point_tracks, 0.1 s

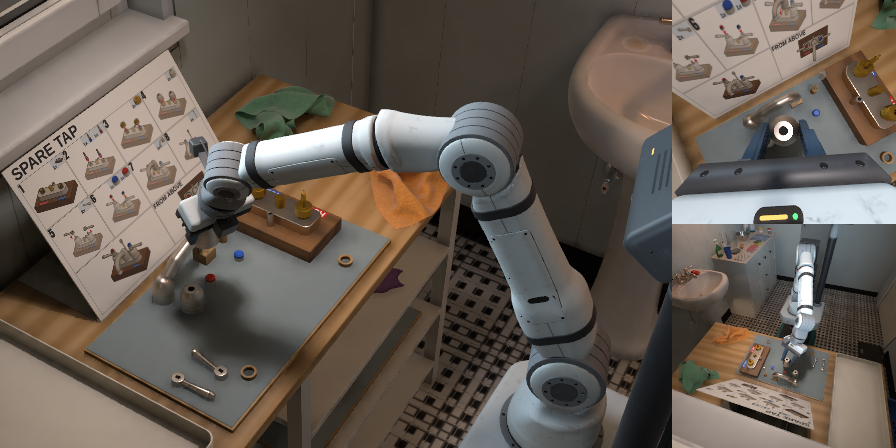R -216 11 1571, -28 39 87, 82 -38 44, 41. Base. Camera 1215, 1 -74 -67
0: (217.0, 199.7, 1.466)
1: (187.9, 237.1, 1.557)
2: (220.4, 222.8, 1.584)
base: (0.000, 0.000, 0.000)

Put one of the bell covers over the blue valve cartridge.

0: (234.7, 170.5, 1.496)
1: (206.3, 209.2, 1.587)
2: (231.5, 196.8, 1.611)
